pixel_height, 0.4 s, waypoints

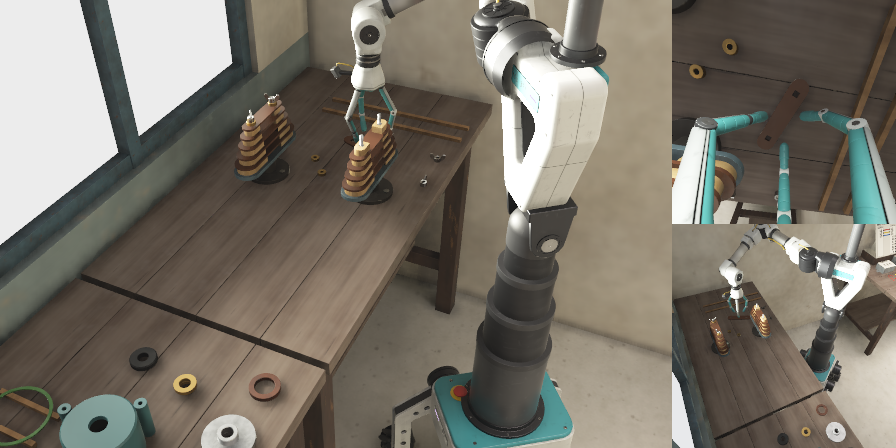R 56 1008 1614, 0 100 0, 72 0 69, 57, tips 0 -35 199, 30 17 199, -30 18 200. Base. Camera 1051, -2 63 78, 100 3 0

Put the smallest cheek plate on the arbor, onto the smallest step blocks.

R367144011500502500501t500500500i500500500m500500500 B500500500
